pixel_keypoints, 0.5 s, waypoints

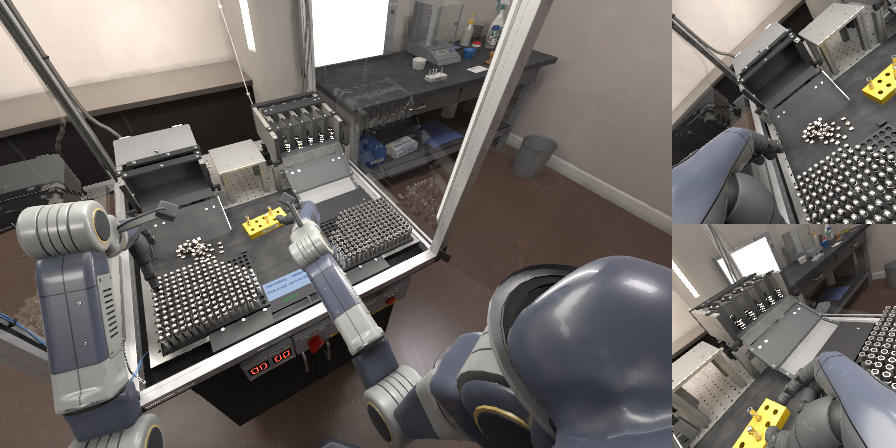R -135 -28 777, -72 -2 70, 59 -55 59, 14, tips 15 27 125, 15 67 126, 7 44 74, -10 40 66, -22 39 60. L -365 73 576, 0 69 72, 48 63 -60, 96, tips 15 12 123, 21 -106 124, 4 -106 125, -13 -107 122, -28 -104 102. Camera 658, 0 -69 -72

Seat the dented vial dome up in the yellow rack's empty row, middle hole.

done
